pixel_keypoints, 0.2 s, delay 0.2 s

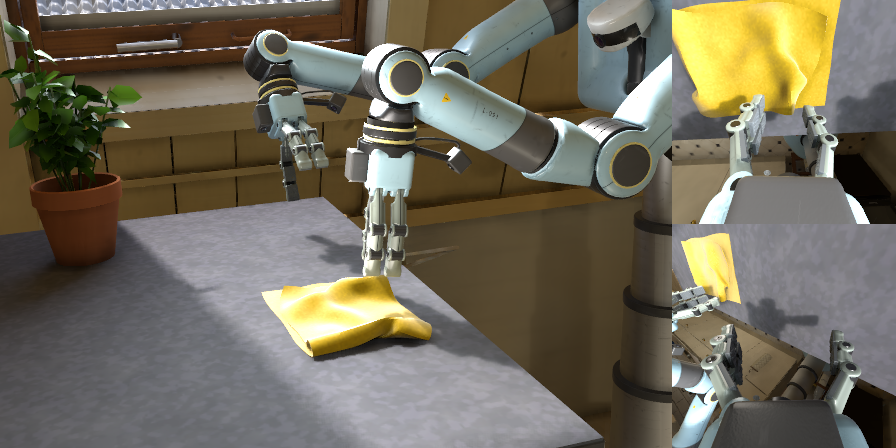R -50 -59 1242, 26 92 -28, -28 35 89, 104. L 50 46 1003, -9 96 26, -20 -27 94, 50. Camera 380, -5 -96 -28

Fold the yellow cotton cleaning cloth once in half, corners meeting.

R448338500477417500458464500 L542451511535576509547602518
